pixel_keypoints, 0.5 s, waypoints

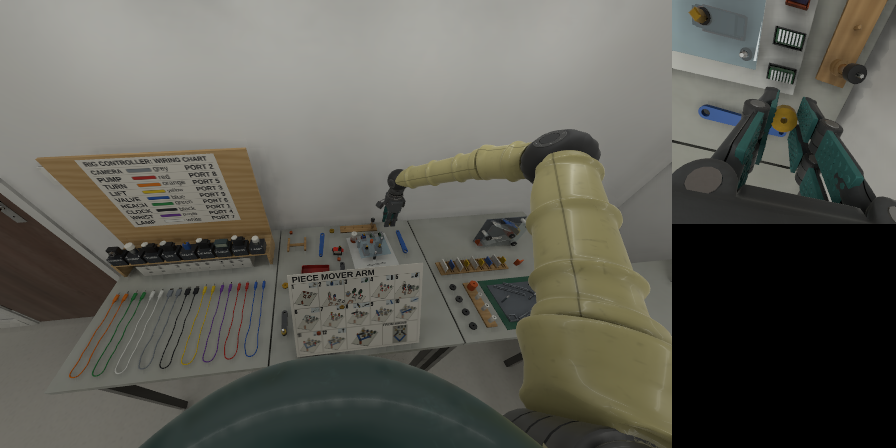R 250 -14 1059, 0 70 72, -12 -71 69, 22. Base. Head -5 45. Camera 845, 0 -71 -71

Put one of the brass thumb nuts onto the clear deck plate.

R550480464547512473545508459 B500500500
